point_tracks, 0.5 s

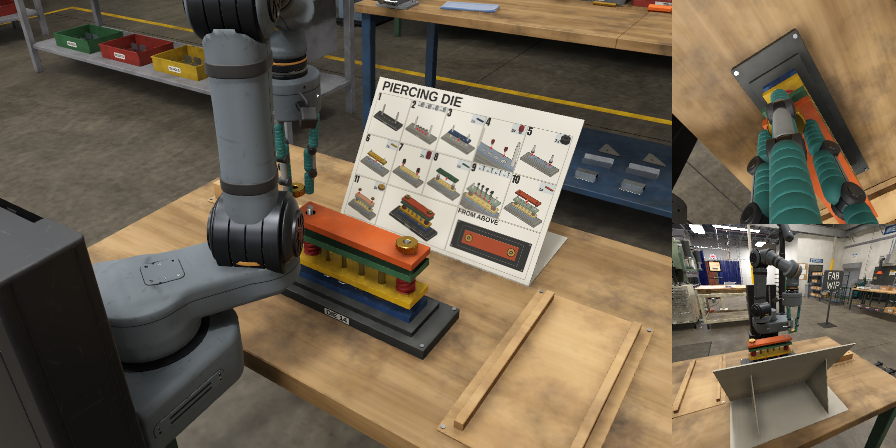R -69 -63 1043, 3 84 54, 42 -50 76, 32. Base. Camera 686, -3 -85 -53
0: (289.3, 119.6, 0.978)
1: (286.6, 192.9, 1.024)
2: (301.0, 178.9, 1.063)
base: (0.000, 0.000, 0.000)

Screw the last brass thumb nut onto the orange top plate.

0: (302.4, 121.1, 0.960)
1: (302.3, 194.9, 1.007)
2: (310.5, 182.2, 1.043)
